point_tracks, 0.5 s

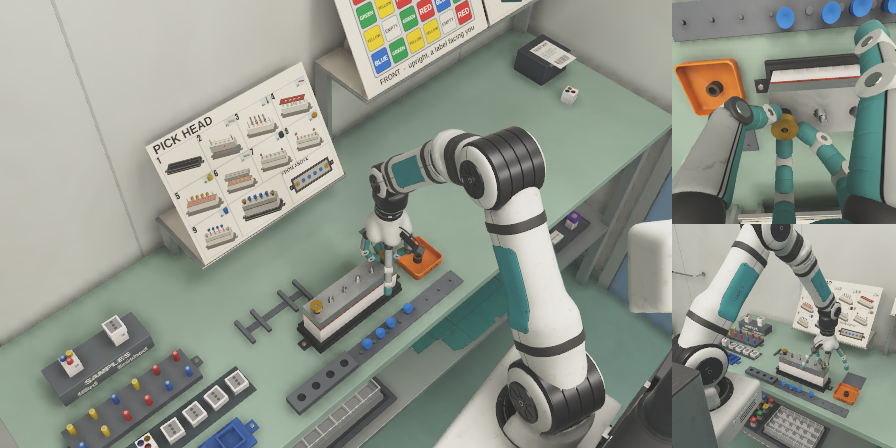R 109 68 1596, 0 63 78, -96 -22 18, 21, tips 0 -17 146, 93 -30 144, 12 15 146, -11 16 146, -89 -29 145. Camera 1409, 0 -63 -78
0: (386.9, 219.3, 1.503)
1: (392.7, 255.5, 1.593)
2: (375.1, 251.3, 1.600)
3: (0.000, -0.017, 0.146)
4: (0.093, -0.030, 0.144)
5: (0.012, 0.015, 0.146)
6: (-0.011, 0.016, 0.146)
7: (-0.089, -0.029, 0.145)

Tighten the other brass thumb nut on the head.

0: (386.8, 218.8, 1.503)
1: (385.4, 257.6, 1.588)
2: (382.4, 248.5, 1.604)
3: (0.000, -0.003, 0.138)
4: (0.090, -0.029, 0.145)
5: (0.003, 0.007, 0.140)
6: (-0.004, 0.004, 0.139)
